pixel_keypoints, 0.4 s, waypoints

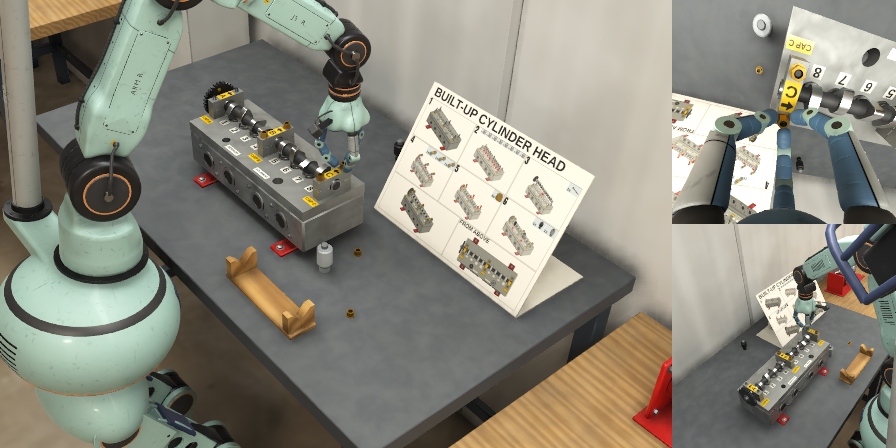R 15 -124 1724, -1 78 63, -39 -58 71, 17, tips 0 -17 147, 14 9 147, -14 8 146. Base. Camera 1988, 1 -78 -62

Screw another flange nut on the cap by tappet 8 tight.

R507326500513406506500403494t500506500i496497500m504498501
